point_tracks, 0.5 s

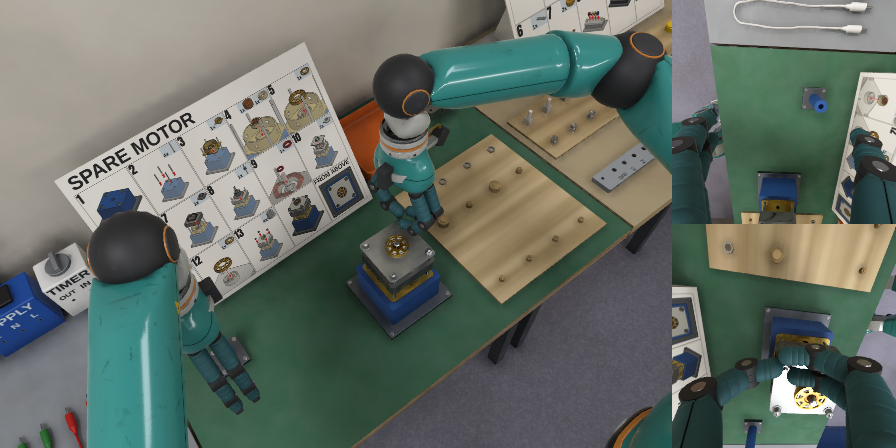R 100 -7 784, 10 64 76, 70 50 -51, 0, tips 0 -9 129, 12 4 128, -12 10 132. L -149 155 652, 11 56 82, -56 -65 52, 126, tips 0 76 146, 12 -74 147, -12 -74 147. Base. Camera 778, -11 -56 -82
0: (402.6, 158.8, 0.692)
1: (397.3, 214.8, 0.789)
2: (407.7, 221.4, 0.778)
3: (0.000, -0.009, 0.129)
4: (0.012, 0.004, 0.128)
5: (-0.012, 0.010, 0.132)
10: (179.5, 306.7, 0.553)
11: (189.2, 305.4, 0.690)
12: (241.9, 396.6, 0.614)
13: (0.000, 0.076, 0.146)
14: (0.012, -0.074, 0.147)
15: (-0.012, -0.074, 0.147)
base: (0.000, 0.000, 0.000)

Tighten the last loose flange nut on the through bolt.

0: (399.2, 157.4, 0.694)
1: (390.1, 217.5, 0.786)
2: (408.8, 216.0, 0.784)
3: (0.000, -0.013, 0.129)
4: (0.012, 0.011, 0.130)
5: (-0.012, 0.013, 0.131)
10: (179.8, 307.0, 0.553)
11: (189.4, 305.8, 0.690)
12: (242.0, 396.8, 0.614)
